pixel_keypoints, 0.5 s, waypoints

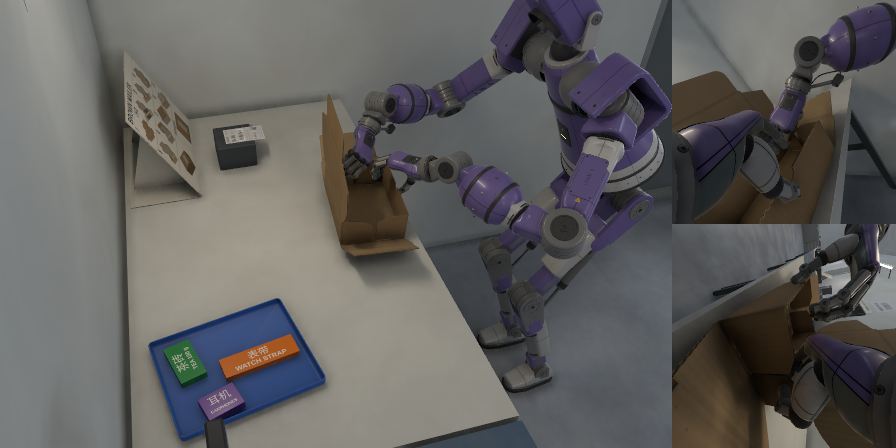R 19 -137 1750, -69 63 36, 18 63 -76, 0, tips 17 36 106, 20 50 108, 6 45 63, -10 43 56. L 144 -112 1661, -35 52 78, 71 69 -14, 55, tips 15 -12 125, 21 -82 126, 4 -82 125, -12 -83 122. Base. Camera 1063, 0 -77 -64

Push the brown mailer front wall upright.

R541393507505424502505430502t502510496i502490493m500500500r500500500 L571397497561450497542424497t500498499m500500500r500500500
